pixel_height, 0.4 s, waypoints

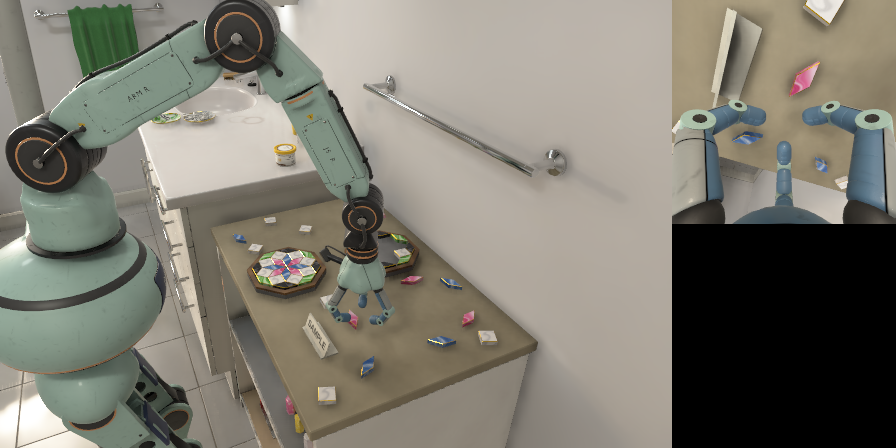R 44 680 785, 0 100 0, 93 0 37, 44, tips 0 -30 132, 26 15 133, -26 15 132. Base. Camera 732, 0 51 86, 100 1 0

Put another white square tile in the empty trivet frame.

R329375035499454500500t500501500i499500500m500500500 B500500500
